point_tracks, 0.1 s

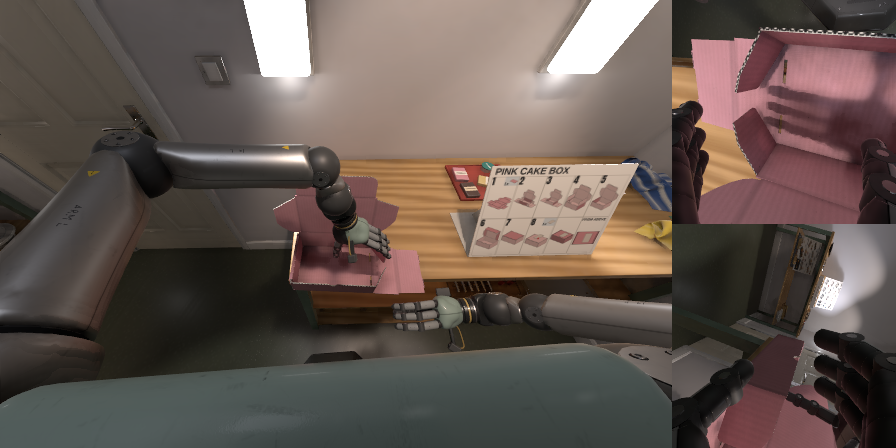R 168 238 590, -97 14 20, -22 -24 -94, 50, tips 0 -35 145, 23 33 146, 0 33 146, -23 33 146. L 71 77 642, 32 57 76, -95 16 28, 126, tips 0 76 145, 23 -74 147, 0 -74 147, -23 -74 147. Base. Head -4 54. Camera 1502, 0 -59 -81
0: (447.5, 310.4, 0.566)
1: (398.2, 311.5, 0.623)
2: (399.4, 315.2, 0.557)
3: (0.000, -0.035, 0.145)
4: (0.023, 0.033, 0.146)
5: (0.000, 0.033, 0.146)
6: (-0.023, 0.033, 0.146)
10: (348.3, 226.5, 0.551)
11: (335.7, 253.0, 0.663)
12: (385.6, 246.4, 0.622)
13: (0.000, 0.076, 0.145)
14: (0.023, -0.074, 0.147)
15: (0.000, -0.074, 0.147)
16: (-0.023, -0.074, 0.147)
base: (0.000, 0.000, 0.000)
head: (-0.068, 0.941)

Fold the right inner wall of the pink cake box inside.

0: (452.0, 314.8, 0.600)
1: (404.9, 315.1, 0.659)
2: (405.9, 315.2, 0.594)
3: (0.000, -0.036, 0.145)
4: (0.023, 0.034, 0.146)
5: (0.000, 0.034, 0.146)
6: (-0.023, 0.034, 0.147)
10: (357.8, 233.6, 0.573)
11: (344.8, 258.0, 0.685)
12: (393.4, 251.7, 0.642)
15: (0.000, -0.074, 0.146)
